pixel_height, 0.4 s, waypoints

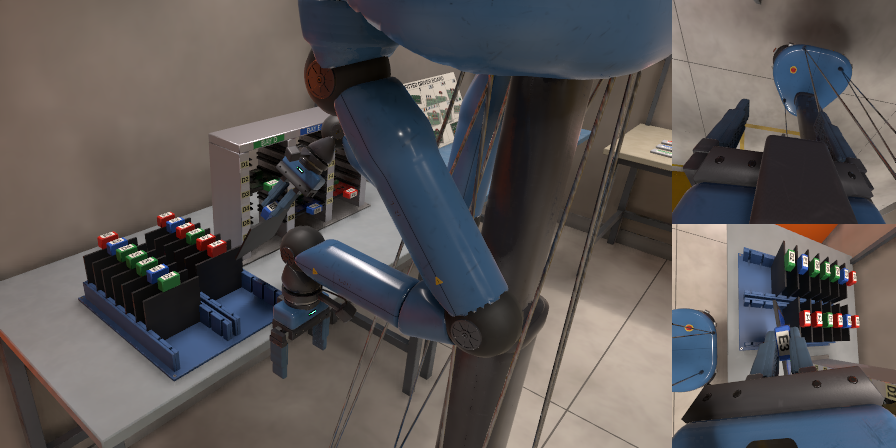R -114 525 1095, -62 77 -17, -73 -49 47, 20. L -31 667 775, 0 100 0, 65 0 76, 94. Base. Camera 792, 2 45 89, 100 -5 0

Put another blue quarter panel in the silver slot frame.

R314178283521486538480 L299354124 B500500500
